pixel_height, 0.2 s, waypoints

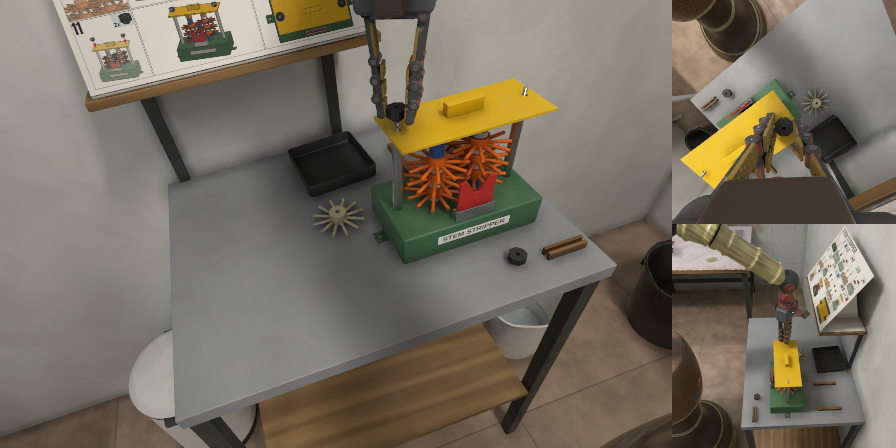R 51 291 514, 0 100 0, -96 0 27, 27. Base. Camera 545, -8 71 70, 99 11 0

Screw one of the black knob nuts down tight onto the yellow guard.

R396104254500499500491 B500500500
